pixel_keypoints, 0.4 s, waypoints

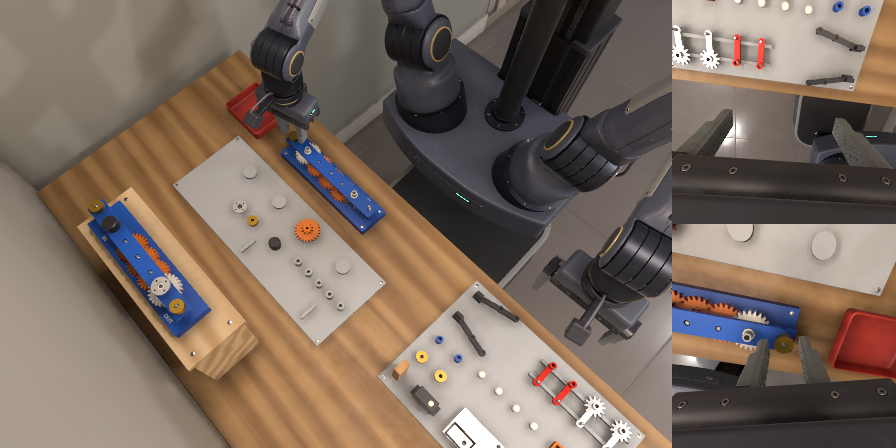R -85 -184 1087, 4 41 91, -85 -46 25, 32. L 360 130 823, 5 40 91, -70 -64 32, 110. Base. Camera 990, -4 -40 -91

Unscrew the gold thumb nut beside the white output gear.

R450311509468374508447357508 L766591500699583500771671500 B500500500
